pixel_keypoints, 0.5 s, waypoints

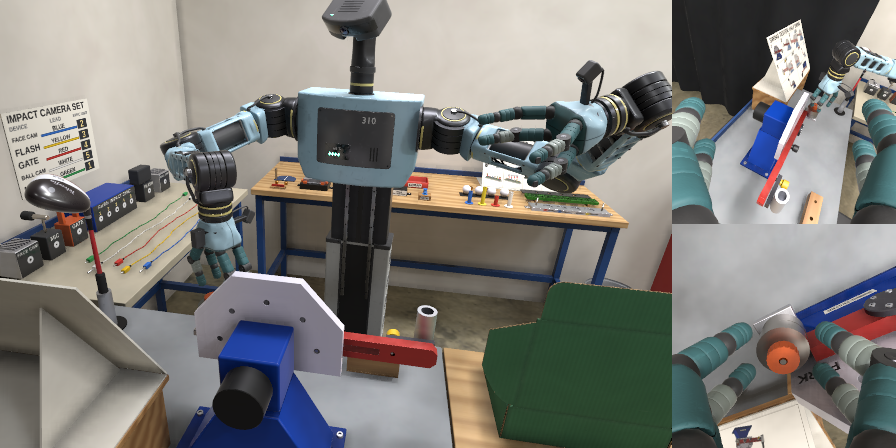R -223 110 836, -4 92 39, 82 26 -51, 46, tips 19 -31 131, 19 31 131, -19 32 131, -19 -32 131. L 252 -111 626, -95 31 -7, -24 -56 79, 112, tips 18 66 131, 19 -66 131, -19 -66 131, -19 66 131. Base. Camera 1513, 4 -92 -39

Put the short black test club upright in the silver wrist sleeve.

R378455470370537474395553470t500500500i500500500m500500500r500500500 L748346499t500500500i500500499m500499500r500500500 B500500500
